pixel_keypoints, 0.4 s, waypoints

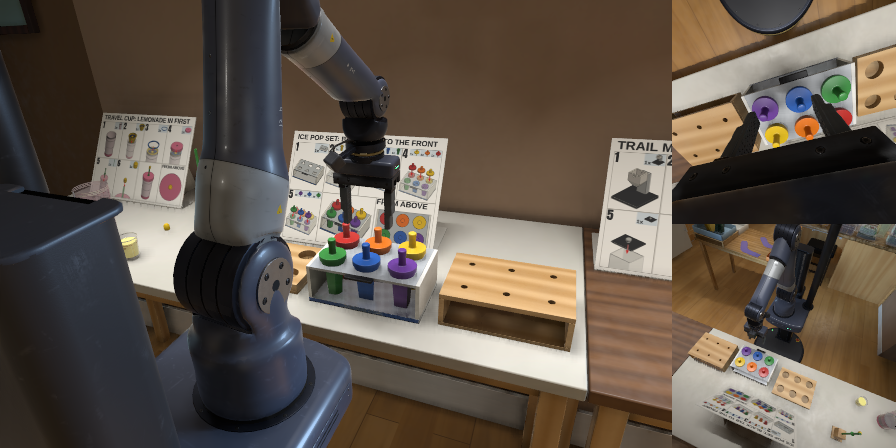R 59 -9 884, 6 90 44, -91 -13 39, 70. Base. Camera 596, -6 -90 -43

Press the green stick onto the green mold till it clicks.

R570412423596516426546505429 B500500500
